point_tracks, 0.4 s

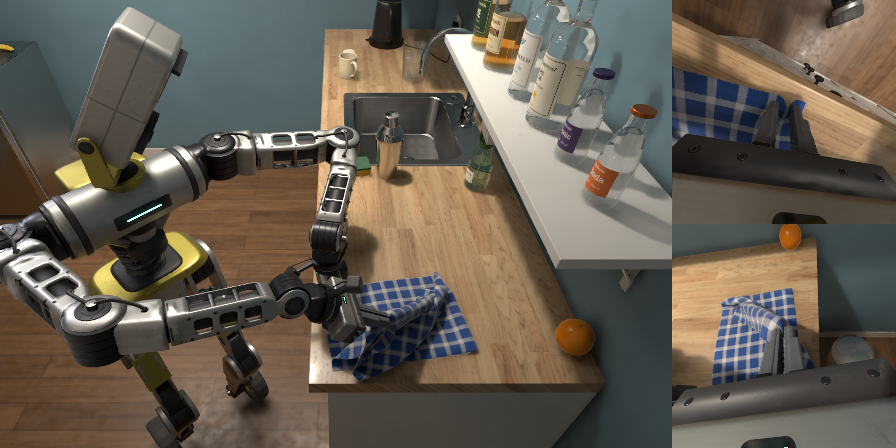R 87 184 851, 80 30 52, 22 66 -72, 4. L -20 180 1062, 0 74 67, -22 -66 72, 16. Camera 1775, 0 -74 -68
0: (330.0, 305.3, 0.789)
1: (378.1, 313.2, 0.860)
2: (381.7, 323.2, 0.843)
10: (325.9, 264.1, 0.981)
11: (325.1, 292.1, 1.075)
12: (328.2, 303.7, 1.049)

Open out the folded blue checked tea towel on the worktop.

0: (330.1, 305.2, 0.789)
1: (378.1, 312.8, 0.861)
2: (382.0, 323.5, 0.842)
10: (326.0, 264.8, 0.984)
11: (325.4, 293.4, 1.076)
12: (328.0, 303.1, 1.054)
